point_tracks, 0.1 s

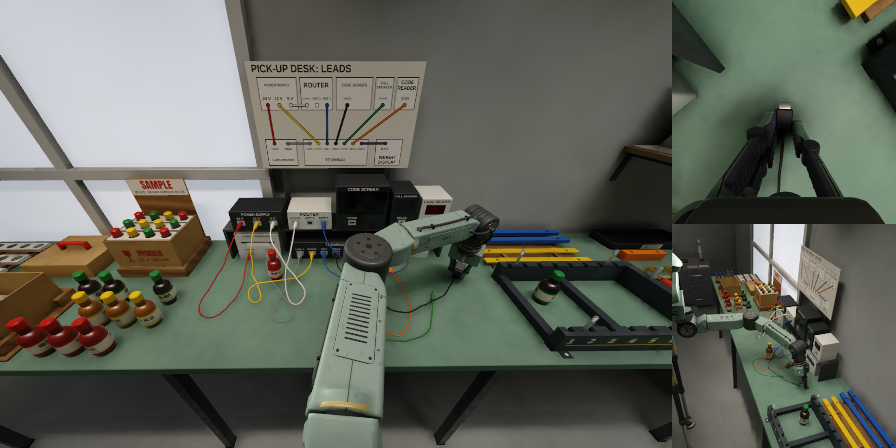R 413 169 765, 13 72 68, 80 33 -51, 20. Base. Head 0 33. Camera 580, 0 -84 -54
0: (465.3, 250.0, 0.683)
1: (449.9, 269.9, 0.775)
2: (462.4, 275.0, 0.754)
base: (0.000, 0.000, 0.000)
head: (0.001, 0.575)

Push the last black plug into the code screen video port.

0: (466.0, 248.4, 0.679)
1: (453.7, 269.9, 0.765)
2: (460.0, 272.5, 0.755)
